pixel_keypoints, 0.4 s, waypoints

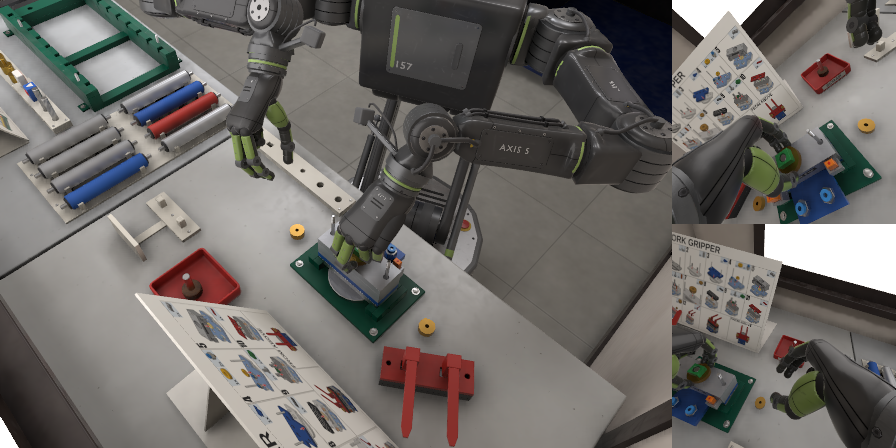R -95 -95 793, 30 78 55, -70 57 -42, 29, tips 15 25 124, 24 69 125, 7 69 125, -10 40 66, -22 39 60. L 36 42 784, -2 58 82, 71 -57 42, 35, tips 15 -20 124, 24 -70 125, 6 -70 125, -10 -43 56, -22 -42 51. Base. Camera 757, 1 -58 -81

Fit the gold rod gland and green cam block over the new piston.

R409306500457392507421429492t500482500i500518500m500518500r500500499l500500500 L526470505531528501513551509t500496499i500502499m500501500r500500500l500500500 B500500500
